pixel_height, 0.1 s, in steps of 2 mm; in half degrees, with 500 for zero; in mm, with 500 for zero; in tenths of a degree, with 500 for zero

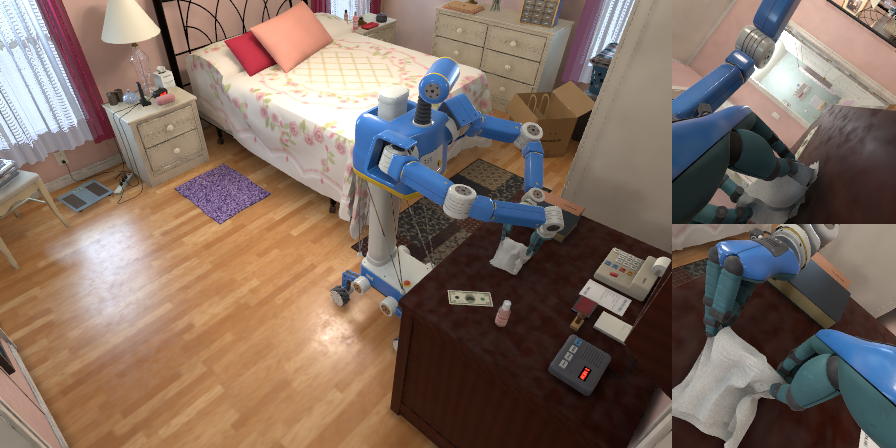R 722 1224 1227, -30 94 -14, 64 31 70, 1, tips 16 40 123, 21 56 125, 5 55 124. L 649 1226 1312, -37 75 -55, 58 65 49, 0, tips 13 -39 125, 17 -52 126, 6 -45 62. Base. Camera 2121, -1 66 76, 100 2 0

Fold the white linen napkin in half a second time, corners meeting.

R528251448503500497499t500511496i499491496m499498499 L503237447t503481493i503518492m500501501 B500500500
